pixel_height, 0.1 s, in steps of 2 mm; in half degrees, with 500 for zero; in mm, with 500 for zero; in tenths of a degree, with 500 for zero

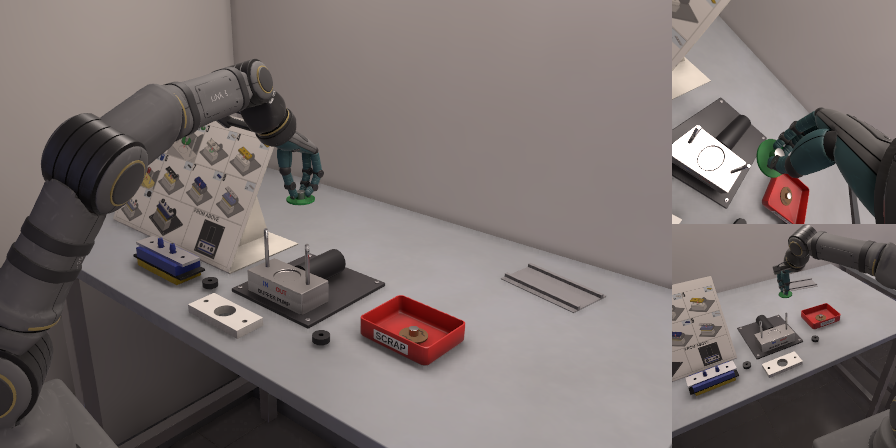R -62 384 1070, 0 100 -2, 73 1 69, 10, tips 13 29 105, 18 51 105, 4 51 105. Base. Camera 1459, 0 38 92, 100 0 0

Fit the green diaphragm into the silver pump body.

R288213511501496500490t501507498i500496499m500496498 B500500500
